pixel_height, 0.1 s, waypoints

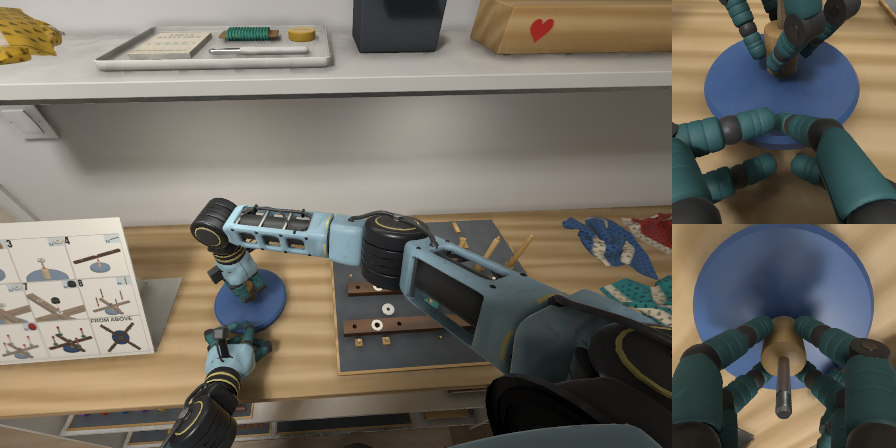R -207 568 339, 0 100 0, 74 0 -67, 14, tips 19 -15 132, 19 15 132, -19 12 131, -19 -12 131. L -199 591 262, -5 44 89, 100 0 6, 0, tips 1 -1 132, 19 -13 106, -19 -13 105, -19 13 105. Base. Head -24 46. Camera 624, 0 72 70, 100 0 0

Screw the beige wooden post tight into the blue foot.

R246289053500500500499t500500500i500500500m500494500r500507500 L244326030499500500500t498501499i500500500m500500500r500500500 B501500500
